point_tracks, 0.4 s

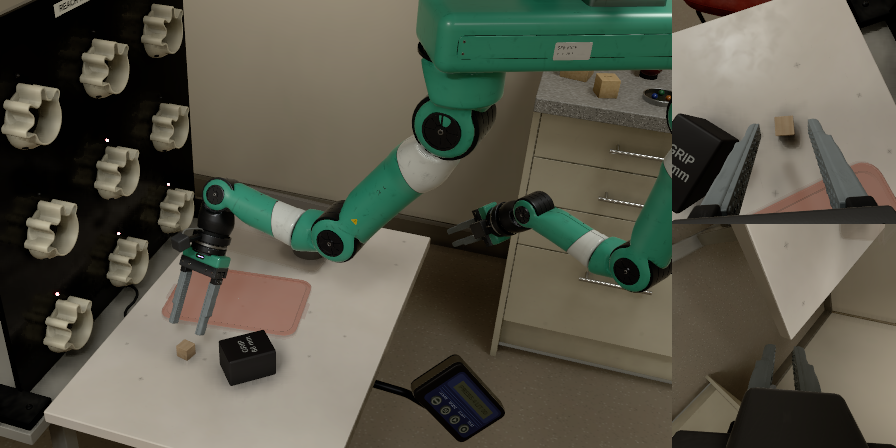R 261 27 1801, -50 22 84, -38 -92 2, 18. L -270 180 1511, -28 95 11, -85 -30 42, 50. Base. Camera 1040, 4 -84 -54
0: (491.1, 223.1, 1.701)
1: (458.4, 243.5, 1.801)
2: (451.6, 227.4, 1.802)
10: (204.5, 259.2, 1.498)
11: (172.2, 314.8, 1.526)
12: (202.1, 328.3, 1.496)
base: (0.000, 0.000, 0.000)

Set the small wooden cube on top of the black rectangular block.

0: (491.0, 223.1, 1.700)
1: (458.4, 243.6, 1.801)
2: (451.6, 227.4, 1.802)
10: (204.1, 267.8, 1.503)
11: (171.9, 322.7, 1.532)
12: (201.4, 336.6, 1.502)
